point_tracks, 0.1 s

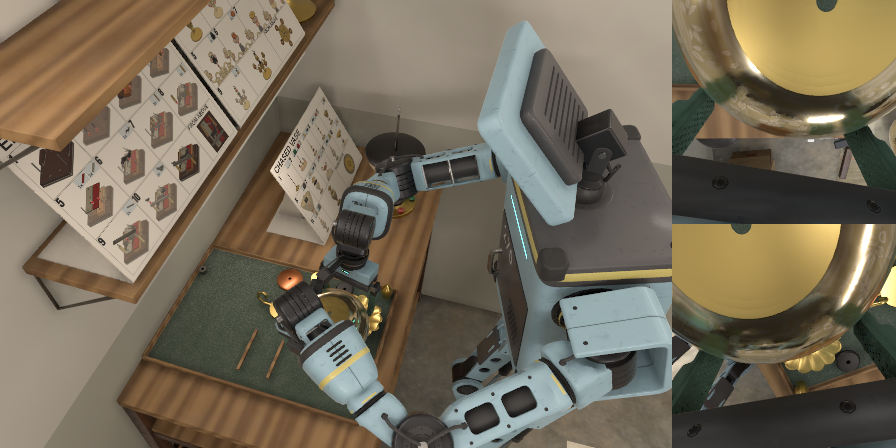R 25 169 1242, -7 76 64, -86 -37 34, 110. L -50 265 1156, 9 57 82, 87 36 -34, 110. Base. Camera 1274, -1 -67 -74
0: (350.5, 259.5, 1.165)
1: (371.4, 309.8, 1.220)
2: (321.3, 286.0, 1.265)
10: (303.8, 325.5, 1.058)
11: (338.2, 362.8, 1.134)
12: (285.5, 335.7, 1.178)
base: (0.000, 0.000, 0.000)

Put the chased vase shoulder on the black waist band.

0: (347.1, 252.1, 1.146)
1: (367.6, 304.4, 1.199)
2: (317.1, 280.3, 1.244)
10: (301.3, 314.9, 1.045)
11: (336.6, 352.5, 1.122)
12: (284.0, 325.0, 1.167)
